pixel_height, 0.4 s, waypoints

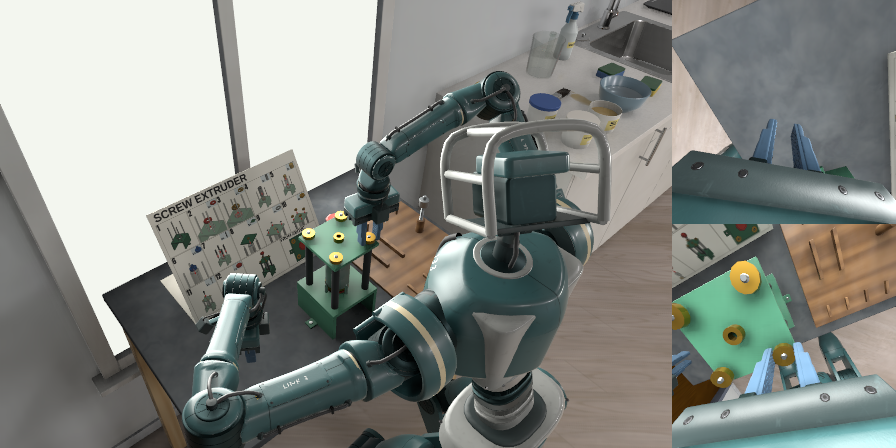R 92 838 866, 0 100 0, 87 0 49, 27. L -164 1006 675, -1 100 1, -13 -1 99, 22. Base. Camera 1090, 1 68 73, 100 -2 0

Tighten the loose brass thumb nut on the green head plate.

R368236253501597500473 B500500500
